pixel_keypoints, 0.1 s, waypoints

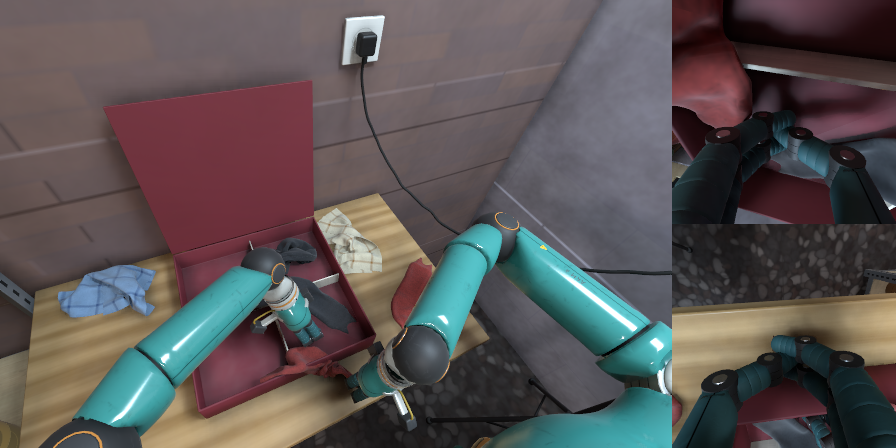R 52 302 615, -25 56 79, -88 22 -43, 0, tips 0 4 139, 12 -2 142, -12 -1 142. L -51 231 694, 29 67 68, -42 -55 72, 0, tips 0 -1 142, 12 2 144, -12 -1 145. Base. Camera 1447, 8 -65 -75

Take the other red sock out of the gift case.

R549709495530727495521734495t500517487i500485491m500485491 L454618501t500492495i500506497m500508496 B499500500
